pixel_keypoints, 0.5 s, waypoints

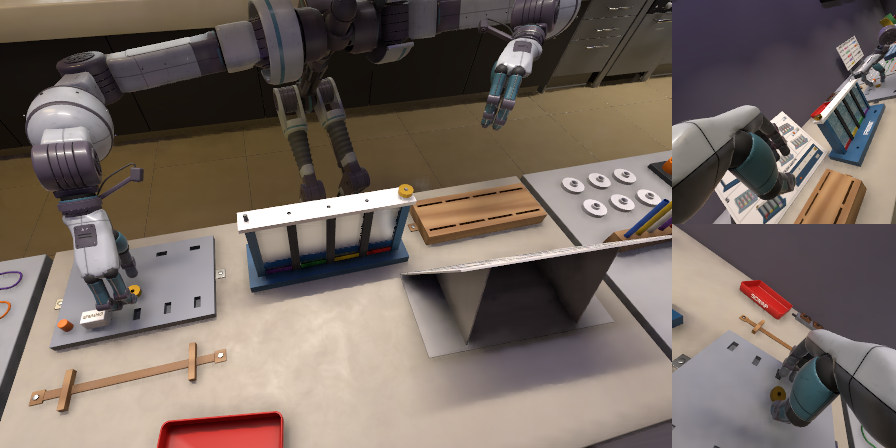R -426 124 696, -2 65 76, 24 74 -63, 44, tips 22 26 153, 30 90 155, 6 90 154. L 341 -233 747, -19 89 42, 33 -35 88, 31, tips 21 -32 153, 30 -83 155, 6 -84 155. Camera 669, 2 -63 -78

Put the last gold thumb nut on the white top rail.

R269544524299577518295611525t500504500i500497499m500499501 L674252500t500500500i500500500m500500500
